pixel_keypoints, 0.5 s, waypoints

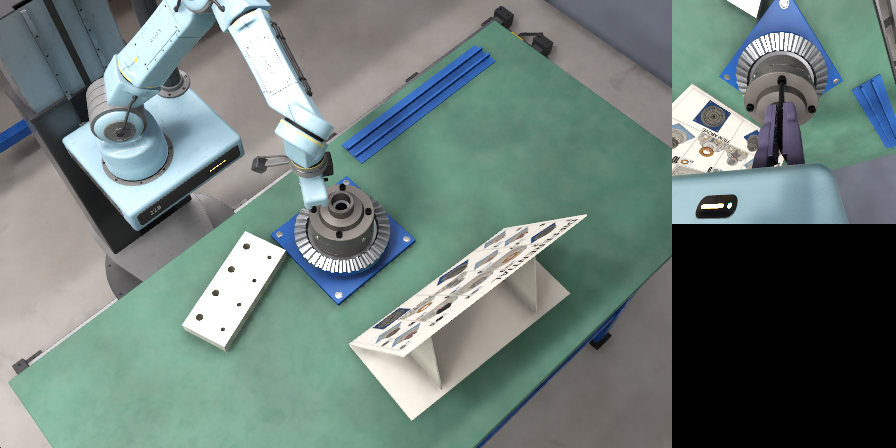R -46 -67 1488, 4 49 87, -19 -85 49, 5. Base. Camera 1453, -4 -49 -87

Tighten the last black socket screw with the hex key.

R470394500476452501471441498
